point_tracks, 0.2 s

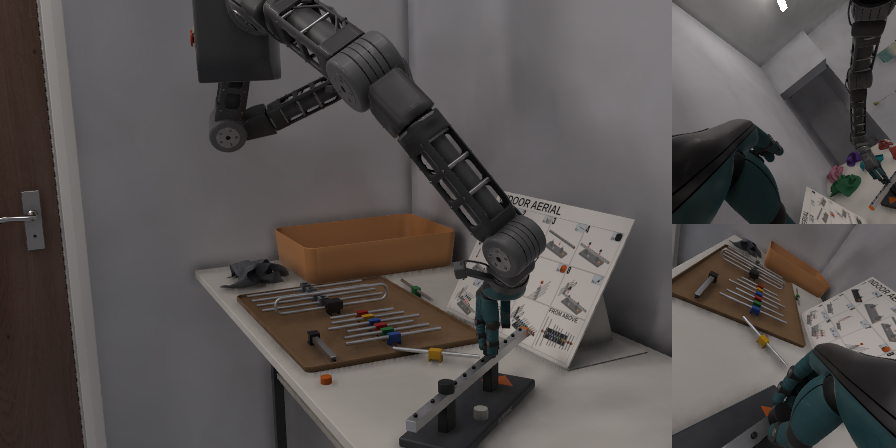R 257 202 1392, 2 98 21, 1 -21 98, 19, tips 15 28 125, 24 61 126, 7 64 126, -10 40 66. L 135 -277 1957, 37 80 -47, -31 58 75, 96, tips 15 12 123, 21 -106 124, 4 -106 125, -13 -107 122. Base. Camera 579, -4 -98 -20
0: (490.0, 274.7, 1.367)
1: (490.8, 348.0, 1.373)
2: (486.7, 339.8, 1.411)
3: (0.015, 0.028, 0.125)
4: (0.024, 0.061, 0.126)
5: (0.007, 0.064, 0.126)
6: (-0.010, 0.040, 0.066)
10: (372.4, 68.7, 2.013)
11: (383.5, 121.8, 2.001)
12: (401.5, 87.9, 1.914)
13: (0.015, 0.012, 0.123)
14: (0.021, -0.106, 0.124)
15: (0.004, -0.106, 0.125)
16: (-0.013, -0.107, 0.122)
base: (0.000, 0.000, 0.000)

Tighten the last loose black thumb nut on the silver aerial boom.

0: (488.0, 274.7, 1.367)
1: (486.6, 346.3, 1.381)
2: (488.7, 341.6, 1.403)
3: (0.016, 0.036, 0.123)
4: (0.024, 0.058, 0.126)
5: (0.006, 0.058, 0.124)
10: (372.2, 68.8, 2.013)
11: (383.3, 121.9, 2.001)
12: (401.4, 88.1, 1.914)
